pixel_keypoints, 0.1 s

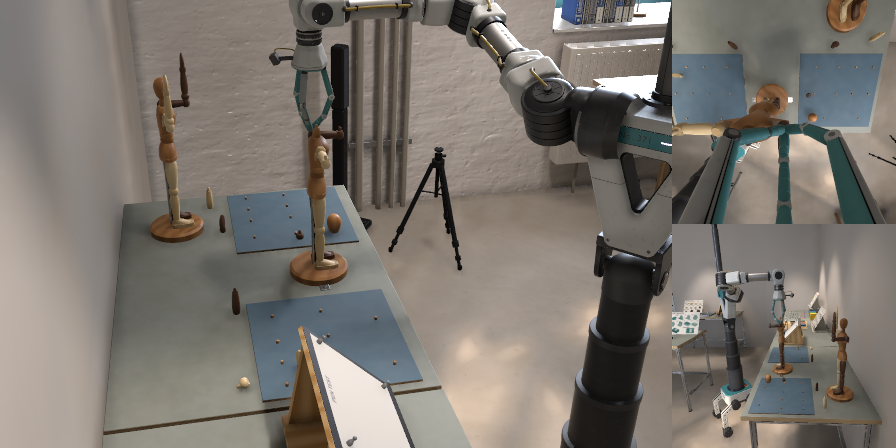R -62 -237 1899, 0 88 47, 32 -44 84, 0, tips 0 -3 199, 4 4 200, -4 3 199. Base. Camera 1050, 0 -88 -47

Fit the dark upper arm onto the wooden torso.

R473281500472355498476350502t500509497i489492495m508495497 B500500500
